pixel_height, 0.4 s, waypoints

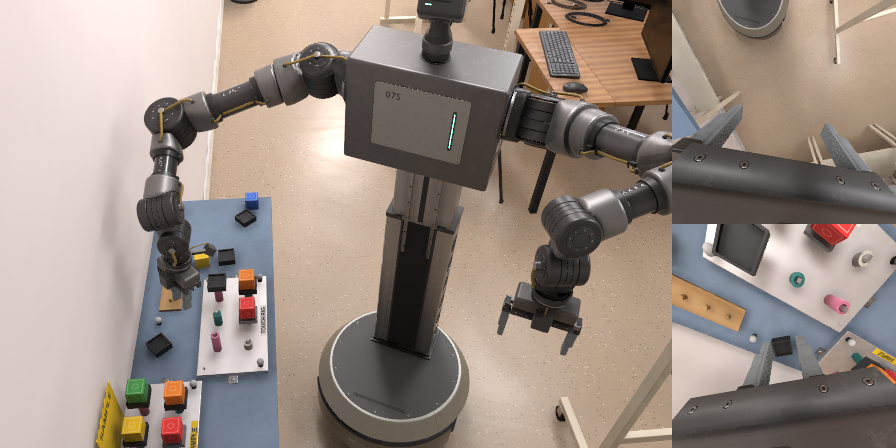R -365 1223 982, -6 100 -8, 73 -1 -68, 32. L 396 988 710, 0 100 0, 93 0 -38, 110. Base. Camera 1359, 1 70 72, 100 -2 0

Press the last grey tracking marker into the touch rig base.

R152293125496520505500 L532337371 B500500500
